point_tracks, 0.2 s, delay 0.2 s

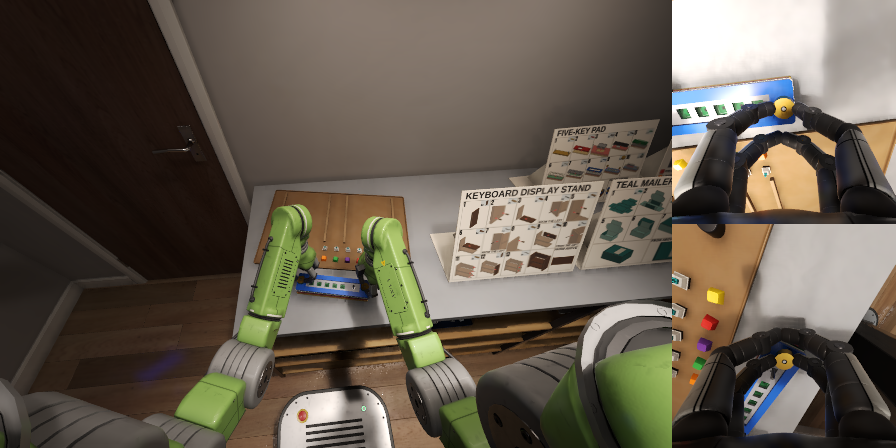R 103 179 768, 0 61 79, 40 72 -56, 0, tips 18 -7 143, 18 3 141, -18 17 146, -18 -16 145. L -102 151 787, 0 61 79, -97 -20 16, 16, tips 19 15 146, 18 -17 146, -18 -7 144, -18 3 142. Base. Head -6 52. Camera 768, 0 -61 -79
0: (374.1, 263.3, 0.673)
1: (367.7, 280.1, 0.773)
2: (370.9, 285.8, 0.762)
3: (0.018, -0.007, 0.143)
4: (0.018, 0.003, 0.141)
5: (-0.018, 0.017, 0.146)
6: (-0.018, -0.016, 0.145)
10: (297.2, 251.8, 0.692)
11: (296.1, 270.9, 0.790)
12: (307.2, 273.7, 0.784)
13: (0.019, 0.015, 0.146)
14: (0.018, -0.017, 0.146)
15: (-0.018, -0.007, 0.144)
16: (-0.018, 0.003, 0.142)
base: (0.000, 0.000, 0.000)
head: (-0.096, 0.909)

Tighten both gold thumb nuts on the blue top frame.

0: (374.1, 263.1, 0.673)
1: (367.7, 280.0, 0.773)
2: (370.9, 285.7, 0.762)
3: (0.018, 0.008, 0.134)
4: (0.018, -0.017, 0.128)
5: (-0.018, -0.019, 0.126)
6: (-0.018, 0.019, 0.126)
10: (298.4, 252.6, 0.694)
11: (299.8, 271.7, 0.791)
12: (305.7, 274.4, 0.785)
13: (0.018, -0.012, 0.132)
14: (0.019, 0.020, 0.125)
15: (-0.018, 0.019, 0.127)
16: (-0.018, -0.019, 0.128)
head: (-0.097, 0.908)
